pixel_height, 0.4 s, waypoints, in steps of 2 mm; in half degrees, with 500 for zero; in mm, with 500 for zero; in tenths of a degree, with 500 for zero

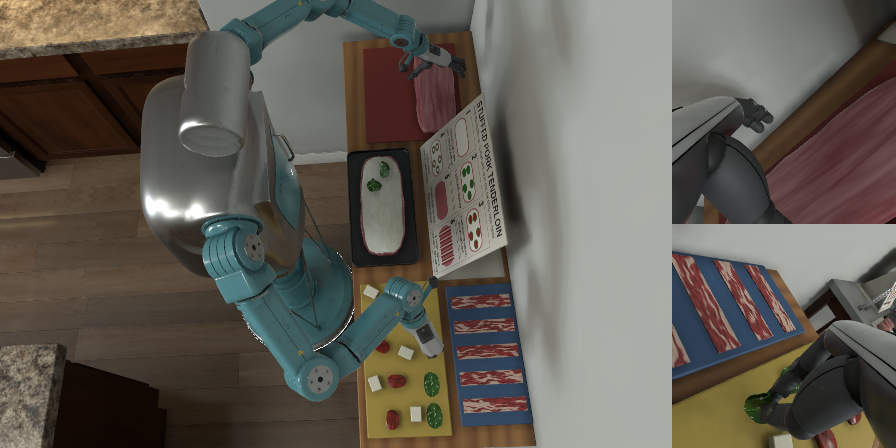R 99 1446 257, 0 100 0, 47 0 -88, 0, tips 16 32 124, 19 46 124, 6 45 63. L 173 1436 1069, 0 100 0, -100 0 -1, 96, tips 15 32 111, 21 -125 112, 4 -125 113. Base. Camera 2367, -9 92 38, 100 9 0

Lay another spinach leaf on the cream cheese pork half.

R408284471500449500501t500512497i500490496m500500500 L435077465t499501499m500500500 B500500500
